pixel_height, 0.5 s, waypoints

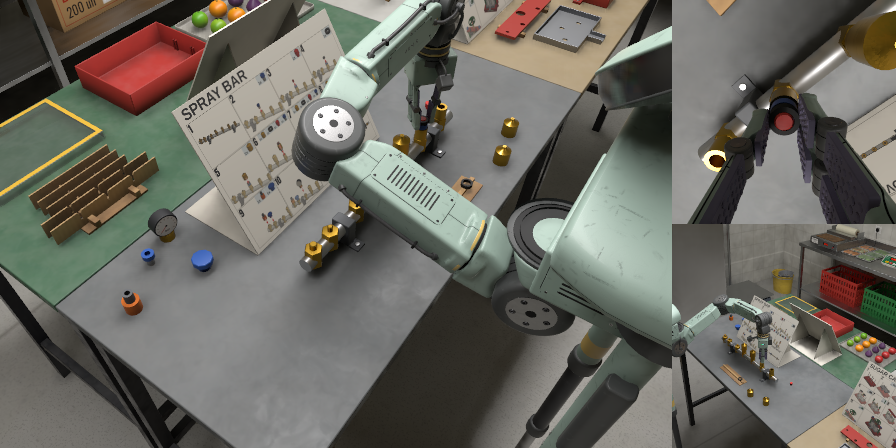R 179 716 936, 0 100 0, -97 0 -25, 22. Base. Camera 830, 0 75 67, 100 0 0

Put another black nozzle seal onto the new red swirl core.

R422115113500500500514 B500500500
